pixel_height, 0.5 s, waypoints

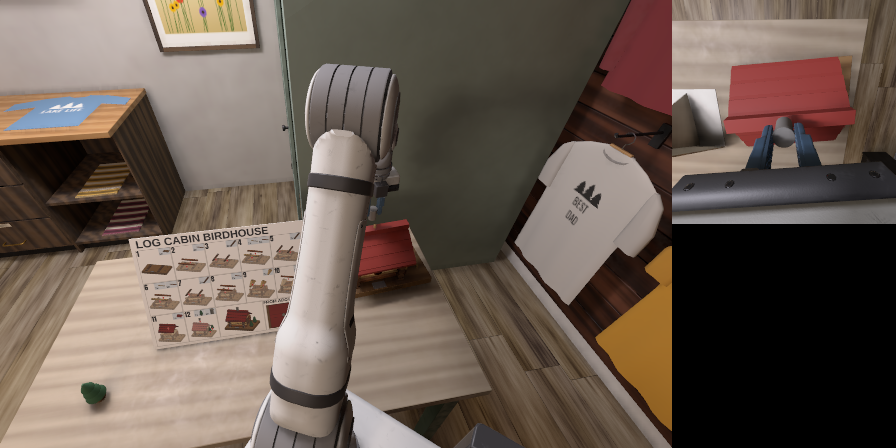R 102 546 660, 0 100 0, 97 0 25, 24. Base. Head -59 42. Camera 793, 0 67 74, 100 0 0

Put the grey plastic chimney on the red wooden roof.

R376212245500500500490 B499500500 E501500
